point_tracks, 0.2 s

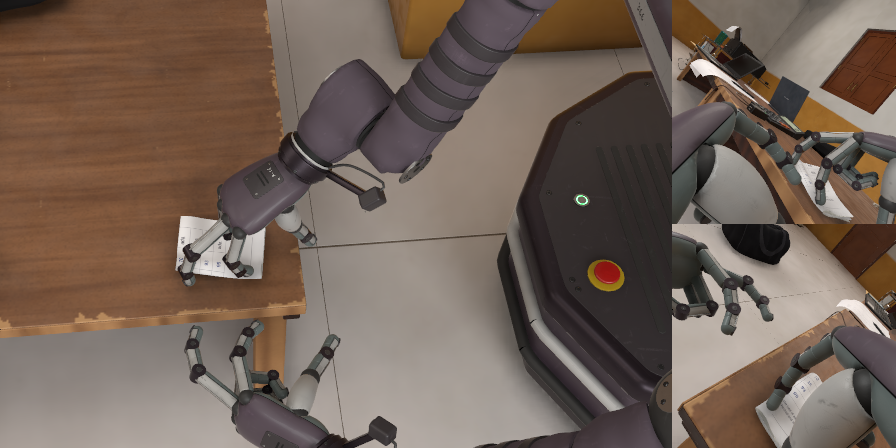R -100 46 1304, -17 60 78, -85 32 -43, 107, tips 16 -37 131, 21 51 140, 4 120 141, -8 24 71, -22 27 64. L -80 127 1240, -13 -76 64, 95 10 31, 109, tips 16 37 131, 21 -53 141, 4 -120 140, -8 -24 71, -21 -27 64. Camera 1400, 6 -58 -81
0: (263.4, 199.5, 1.211)
1: (297.3, 244.1, 1.331)
2: (204.3, 279.0, 1.277)
3: (0.016, -0.037, 0.131)
4: (0.021, 0.051, 0.140)
5: (0.004, 0.120, 0.141)
6: (-0.008, 0.024, 0.071)
7: (-0.022, 0.027, 0.064)
10: (275.7, 425.6, 1.164)
11: (318.5, 337.4, 1.260)
12: (210.3, 330.3, 1.220)
13: (0.016, 0.037, 0.131)
14: (0.021, -0.053, 0.141)
15: (0.004, -0.120, 0.140)
16: (-0.008, -0.024, 0.071)
17: (-0.021, -0.027, 0.064)

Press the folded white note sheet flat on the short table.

0: (264.6, 189.2, 1.197)
1: (300.0, 234.5, 1.318)
2: (204.9, 269.6, 1.264)
3: (0.016, -0.038, 0.131)
4: (0.021, 0.053, 0.141)
5: (0.004, 0.121, 0.141)
10: (275.8, 425.5, 1.163)
11: (318.8, 337.3, 1.260)
12: (210.1, 330.2, 1.220)
13: (0.016, 0.037, 0.132)
15: (0.005, -0.120, 0.140)
16: (-0.008, -0.023, 0.072)
